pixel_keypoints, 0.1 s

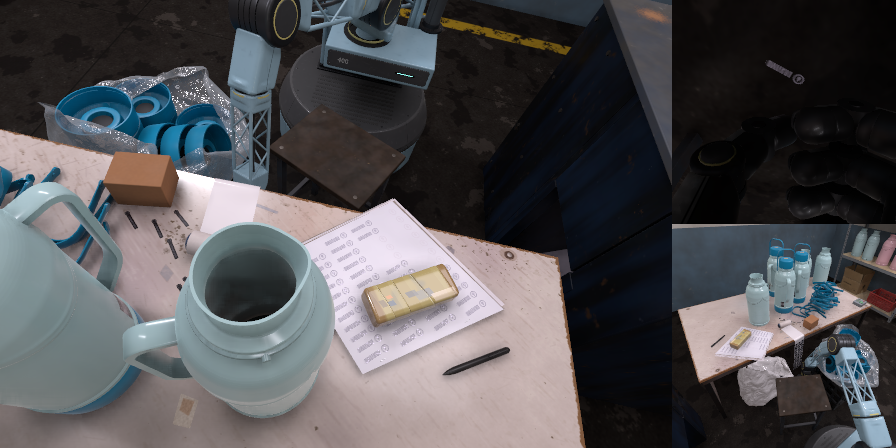R -198 50 1271, 15 44 88, -62 -66 43, 0, tips 0 0 176, 30 15 133, 0 14 132, -30 15 132. Camera 1237, 12 -51 -85

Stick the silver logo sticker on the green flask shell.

R433506518447529517444523517t500500500i500499500m500500500r500500500
